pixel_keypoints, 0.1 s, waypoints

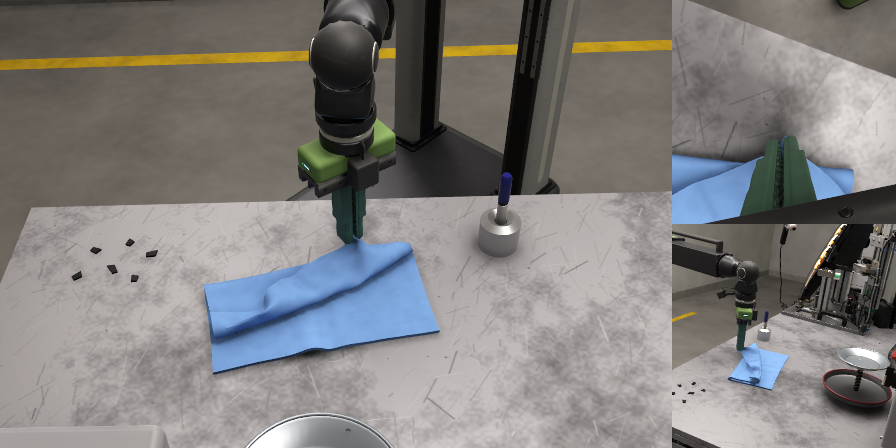R 18 7 1054, 4 73 68, 84 -39 37, 4. Camera 756, -4 -73 -68

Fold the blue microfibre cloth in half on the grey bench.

R515381512508509496520501497
